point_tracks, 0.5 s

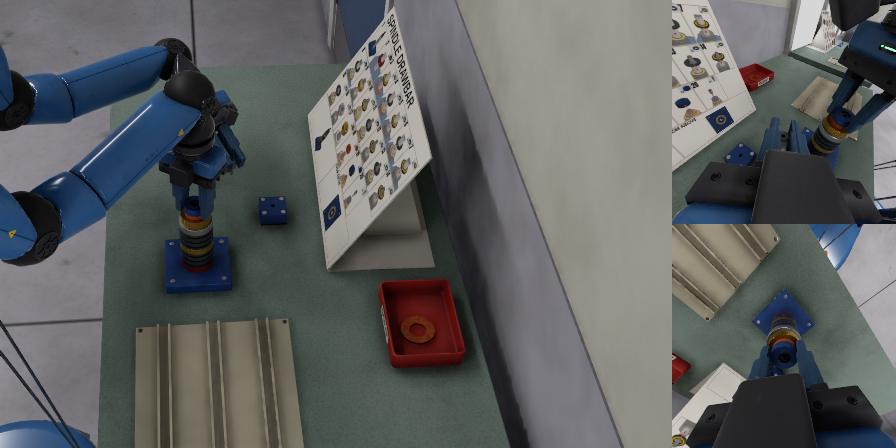R -229 -31 1633, -7 70 71, -91 -33 24, 35. L -176 -108 1708, 52 81 -27, -82 37 -44, 14. Base. Camera 2175, 6 -70 -71
0: (191.1, 148.0, 1.547)
1: (208.6, 209.2, 1.626)
2: (179.0, 198.3, 1.639)
10: (197.8, 104.3, 1.741)
11: (222.9, 163.0, 1.701)
12: (240.4, 155.9, 1.716)
base: (0.000, 0.000, 0.000)

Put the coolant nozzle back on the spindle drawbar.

0: (191.4, 147.6, 1.547)
1: (212.1, 210.0, 1.624)
2: (175.9, 196.7, 1.640)
10: (197.8, 104.3, 1.741)
11: (226.5, 161.5, 1.704)
12: (236.8, 157.4, 1.713)
